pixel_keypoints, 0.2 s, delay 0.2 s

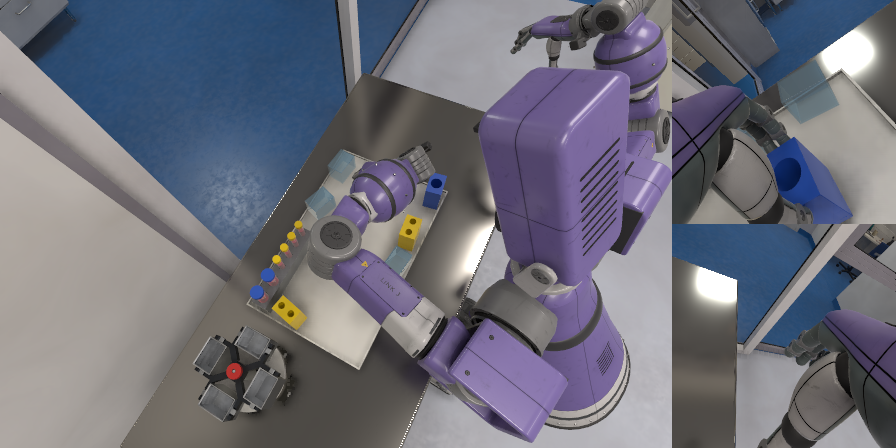R 487 -400 943, 11 40 91, -56 -73 39, 96, tips 15 -12 123, 21 106 124, 4 106 125, -12 107 122. L 110 -103 1060, 11 40 91, 89 38 -27, 57, tips 15 -9 125, 24 -81 126, 6 -81 125, -10 -40 64. Base. Camera 1030, -11 -40 -91

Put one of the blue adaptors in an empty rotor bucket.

Rt500500500m500500500r500500500 L536405478547447482527435478t502470495i499517498m500515497r500500495 B500500500
